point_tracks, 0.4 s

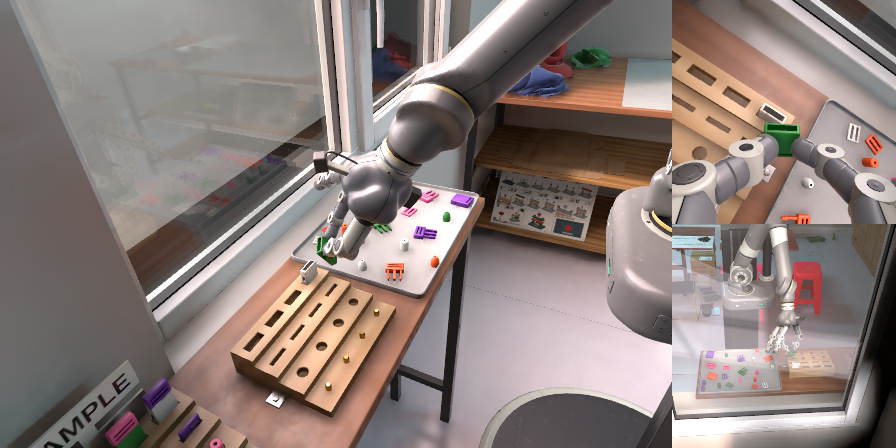R -4 23 718, -46 59 67, 2 -74 67, 10, tips 0 -17 176, 30 110 168, 0 17 178, -30 110 168. Camera 552, -8 -82 -56
0: (371.0, 189.9, 0.638)
1: (332.4, 244.4, 0.708)
2: (332.9, 230.0, 0.728)
3: (0.000, -0.017, 0.176)
4: (0.030, 0.110, 0.168)
5: (0.000, 0.017, 0.178)
6: (-0.030, 0.110, 0.168)

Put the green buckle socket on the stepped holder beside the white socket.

0: (371.6, 209.2, 0.628)
1: (320.9, 251.0, 0.699)
2: (323.7, 241.8, 0.712)
3: (0.000, -0.014, 0.175)
5: (0.000, 0.012, 0.176)
